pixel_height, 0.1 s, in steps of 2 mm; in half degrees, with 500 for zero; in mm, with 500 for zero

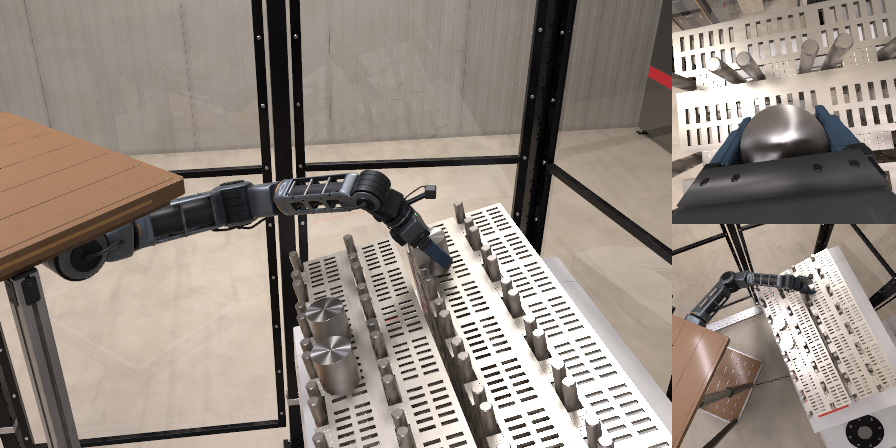R 221 804 1381, 69 72 10, 16 -1 -99, 84. Camera 2007, 0 47 88, 100 1 0

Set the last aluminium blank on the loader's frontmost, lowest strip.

R434233622500500500490
